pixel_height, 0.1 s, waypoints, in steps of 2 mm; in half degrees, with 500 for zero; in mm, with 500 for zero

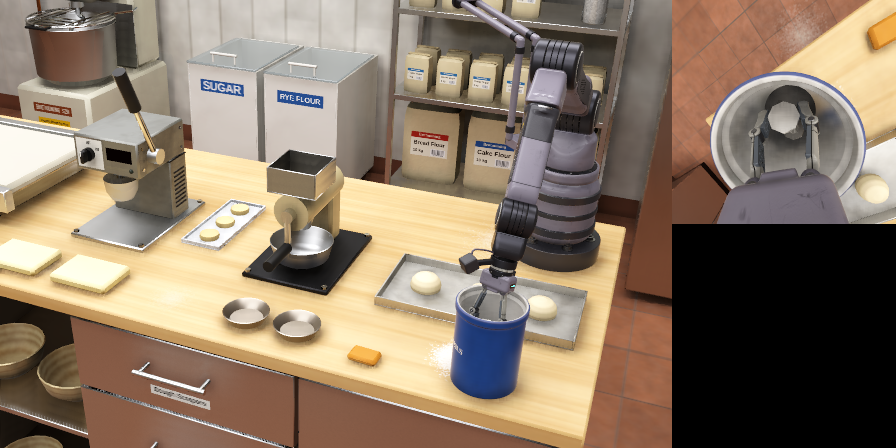R 269 785 1165, -21 95 -24, -76 0 66, 35. Camera 1801, 1 45 89, 100 -2 0

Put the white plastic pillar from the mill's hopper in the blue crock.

R482336500499501501515
